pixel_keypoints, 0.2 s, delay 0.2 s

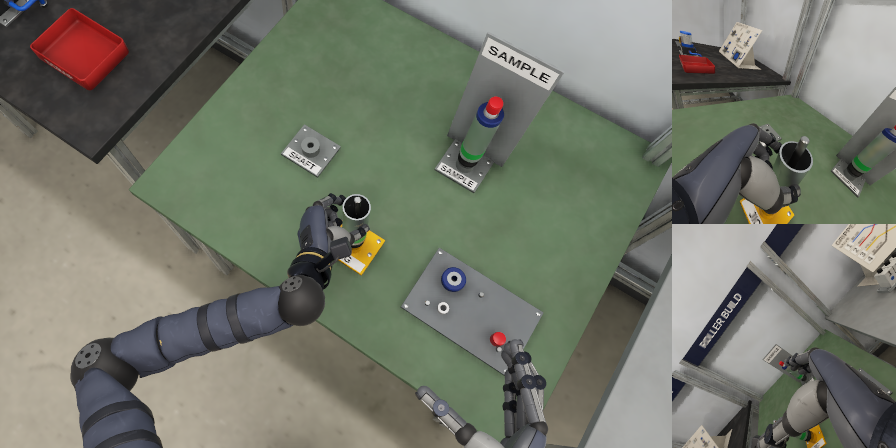R 149 162 574, -43 -81 40, 90 -35 27, 96, tips 15 -12 123, 21 106 124, 4 106 125, -13 107 122, -28 104 102. L 31 -15 934, 67 -18 72, 53 79 -30, 26, tips 16 -18 124, 16 -73 126, 7 -45 63, -10 -43 56, -22 -42 51. Camera 1052, 0 -34 -94

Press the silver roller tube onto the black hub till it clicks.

R699874500 L469508510521499511511479507t502478495i502522494m500500500r500500500l501500500
